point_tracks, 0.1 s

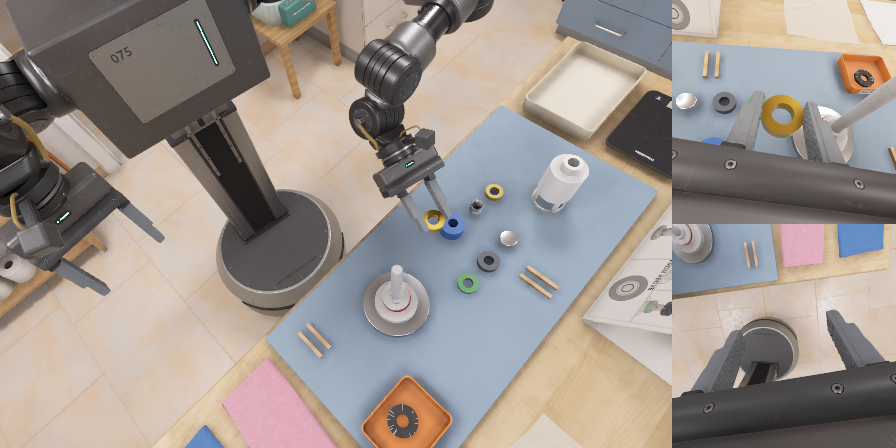R -268 45 512, 32 57 75, -64 72 -28, 80. L 173 -10 707, 50 86 10, -85 51 -14, 38. Base. Camera 840, -12 -45 -88
0: (44.6, 200.1, 0.421)
1: (155.5, 229.6, 0.526)
2: (94.5, 287.6, 0.498)
10: (400.2, 158.1, 0.695)
11: (419.2, 225.9, 0.703)
12: (446.0, 209.3, 0.711)
base: (0.000, 0.000, 0.000)

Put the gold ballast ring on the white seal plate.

0: (43.8, 199.4, 0.420)
1: (155.1, 229.0, 0.525)
2: (94.0, 287.1, 0.497)
10: (395.9, 154.7, 0.650)
11: (415.4, 226.9, 0.659)
12: (442.3, 211.4, 0.666)
